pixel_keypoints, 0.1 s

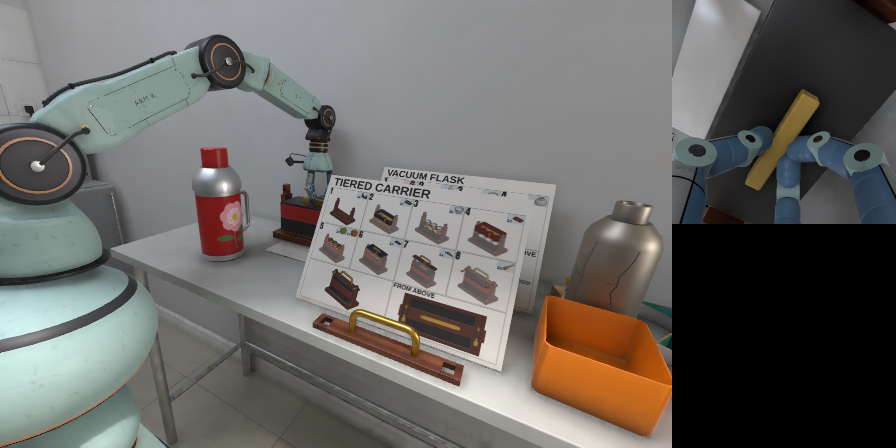R -65 -83 999, -6 96 26, 50 -20 85, 8, tips 0 -17 147, 7 7 143, -6 7 143. Base. Camera 1238, 3 -95 -32

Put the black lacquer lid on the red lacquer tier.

R481405499478462504481460495t500514493i493492494m508491494 B500500500
